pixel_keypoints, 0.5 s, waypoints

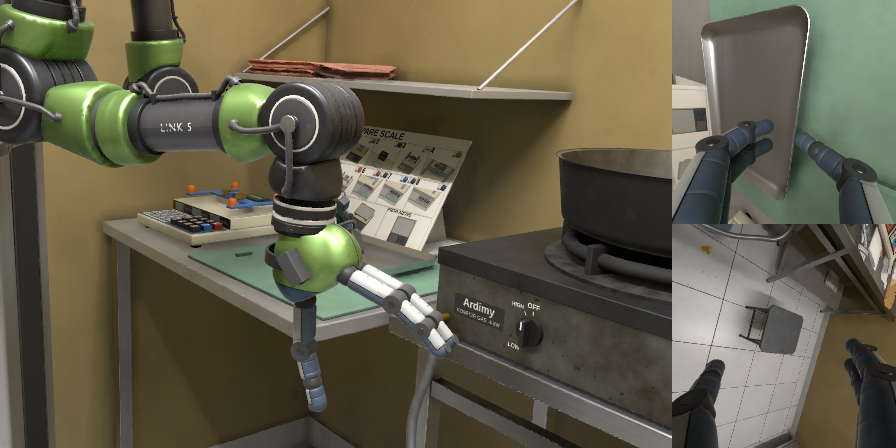R 36 134 670, 49 87 -7, 76 -46 -47, 126, tips 0 -75 146, 12 74 147, -12 74 147. L -1 40 1499, 33 79 52, -67 58 -46, 23, tips 0 21 145, 12 -19 147, -12 -19 147. Base. Camera 423, 5 -98 -21

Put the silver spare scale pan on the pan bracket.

R475546500479754500601668500t500500500i500500500m500500500 L477478503491555504502539502t500500500i500499500m500500500 B500500500
